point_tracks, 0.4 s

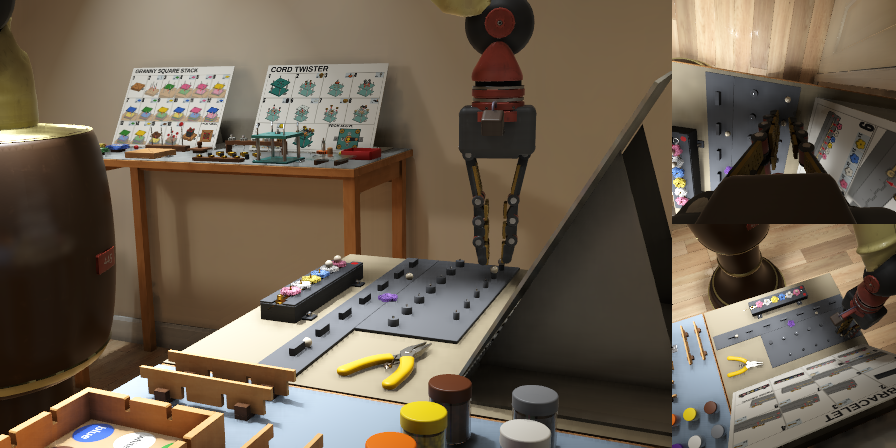R 204 29 1013, 2 98 21, 97 2 -22, 15. Camera 287, -2 -98 -21
0: (496.0, 152.5, 0.988)
1: (480.2, 245.3, 1.017)
2: (508.4, 246.2, 1.009)

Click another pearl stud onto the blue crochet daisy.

0: (495.6, 163.2, 0.991)
1: (479.9, 255.4, 1.020)
2: (507.9, 256.3, 1.012)
